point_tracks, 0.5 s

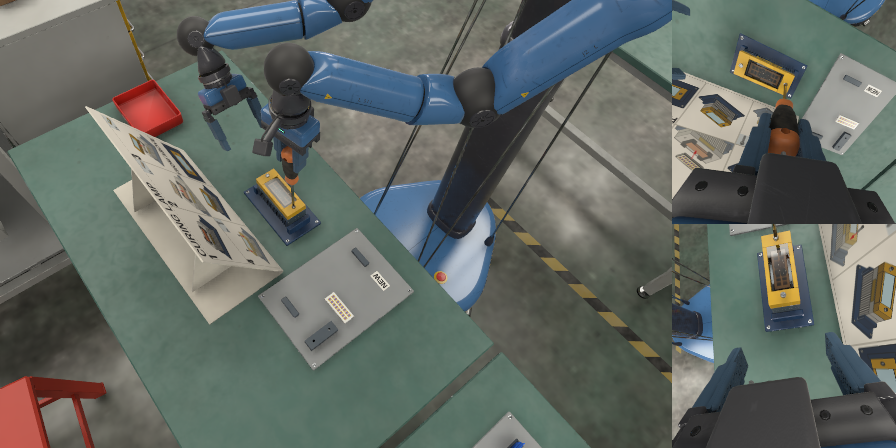R -208 -204 1094, 33 78 53, -76 55 -34, 92. L -85 -124 917, -7 48 88, 78 57 -25, 31. Base. Camera 1824, 5 -48 -88
0: (218.6, 83.2, 1.031)
1: (263.0, 121.0, 1.113)
2: (222.2, 145.0, 1.075)
10: (289.3, 115.0, 0.812)
11: (300.7, 164.8, 0.911)
12: (280.3, 150.5, 0.923)
base: (0.000, 0.000, 0.000)

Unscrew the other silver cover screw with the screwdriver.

10: (289.7, 117.2, 0.816)
11: (294.8, 162.2, 0.919)
12: (286.6, 156.4, 0.924)
